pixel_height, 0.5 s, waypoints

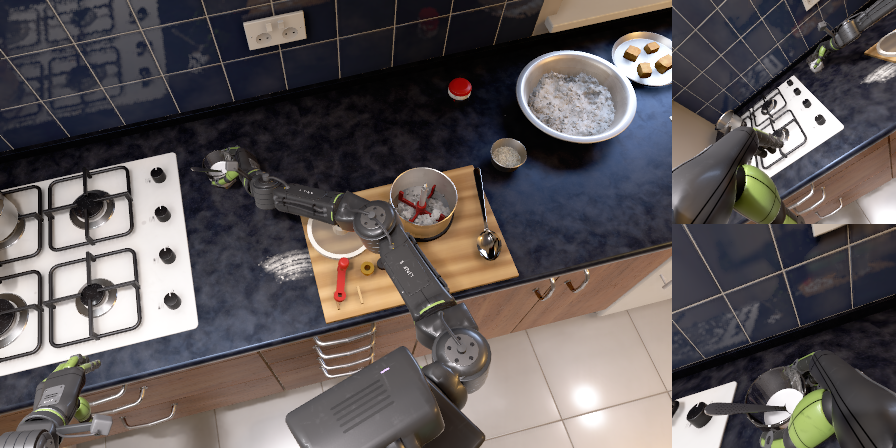R -351 1211 775, -81 57 14, 18 0 98, 68, tips 16 7 125, 20 93 127, 4 87 125, -12 88 121, -27 90 108. L -477 1013 173, 3 100 4, 24 3 -97, 96, tips 15 12 123, 21 -106 124, 4 -106 125, -13 -107 122, -28 -104 102. Base. Camera 1263, -4 89 45, 100 4 0

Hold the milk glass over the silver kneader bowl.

R219165063500500500485t501526497i500495501m500488499r500500500l500501500 L093395250 B500500500
